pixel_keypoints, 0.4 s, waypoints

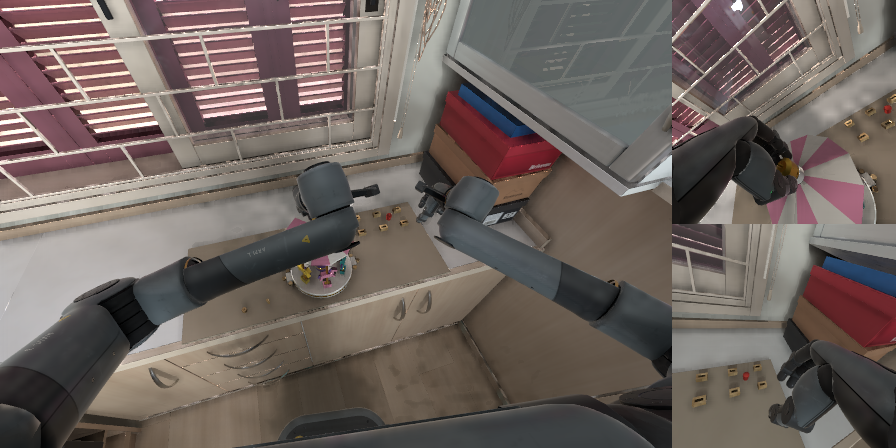R 233 -33 731, -28 49 82, 44 -70 57, 34, tips 16 22 124, 26 72 125, 6 72 124, -13 40 66. L -41 -12 633, 1 63 78, 39 71 -58, 20, tips 16 -28 123, 25 -65 125, 6 -64 125, -13 -41 57. Base. Camera 731, 0 -63 -78

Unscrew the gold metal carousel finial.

R613439500583493497589469503t500500500i500500500m500500500r500500500 L479433500481503495481480505t500503500i500497500m500497500r500500501 B500500500
